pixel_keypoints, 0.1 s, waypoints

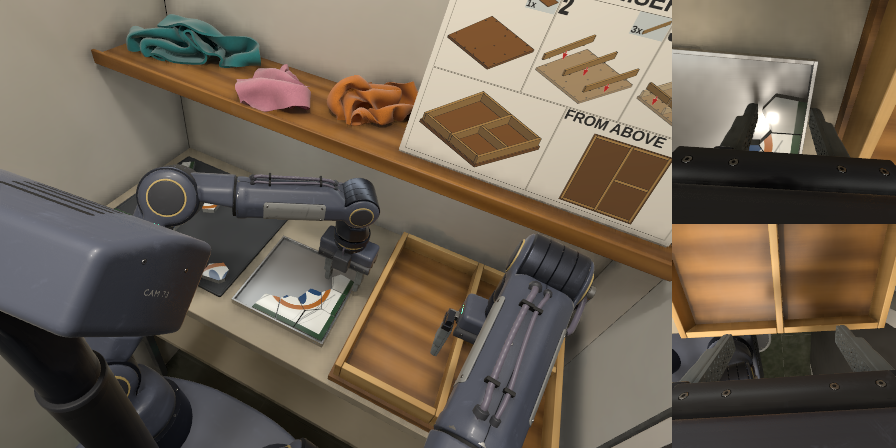R 210 211 600, -12 71 70, 91 36 -21, 110. L 14 119 865, -12 70 70, 90 38 -23, 55. Base. Camera 717, 12 -70 -70

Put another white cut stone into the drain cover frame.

R670643499595679499680735499 L513521496521588496489566495 B500499500
